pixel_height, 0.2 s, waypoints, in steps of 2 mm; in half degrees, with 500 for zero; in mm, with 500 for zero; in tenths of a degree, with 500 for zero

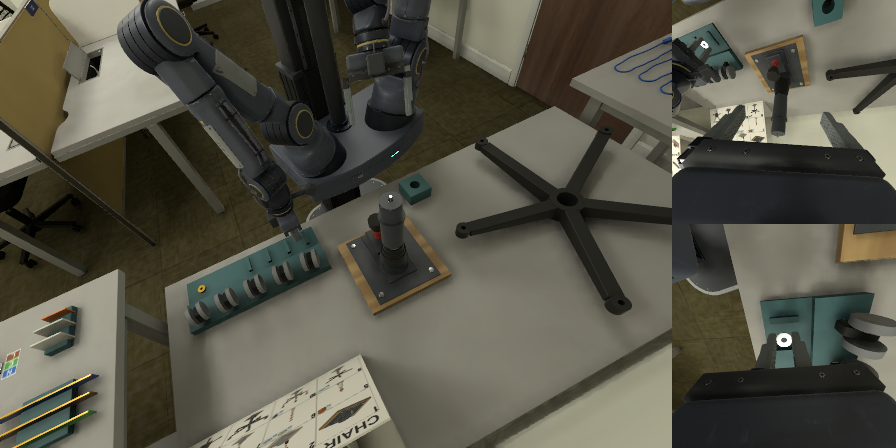R -245 696 484, 0 100 0, 41 0 -91, 21. L 21 412 575, 1 85 -52, 100 0 3, 110. Base. Camera 1426, -15 80 58, 98 18 0

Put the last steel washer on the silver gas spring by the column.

R293230372500500500498 L379113507500500500499 B500500500
